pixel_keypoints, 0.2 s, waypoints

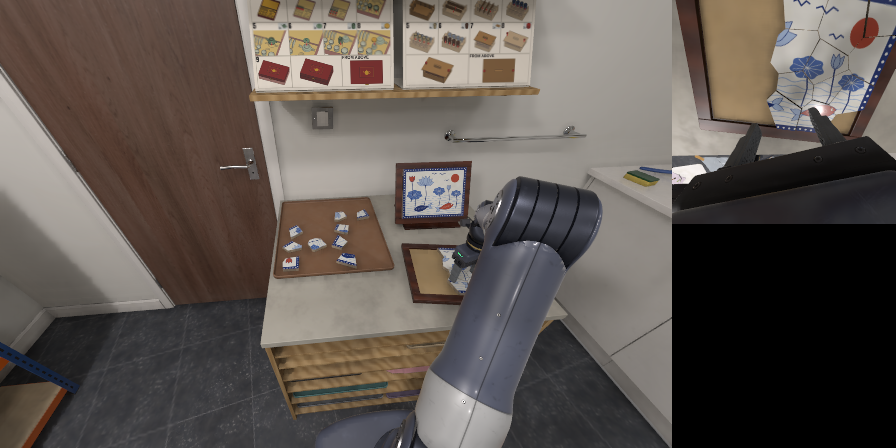R 393 154 757, 0 78 63, 93 -23 28, 70. Base. Camera 1492, 0 -77 -63

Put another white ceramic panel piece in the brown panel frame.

R633527500608576498630563502
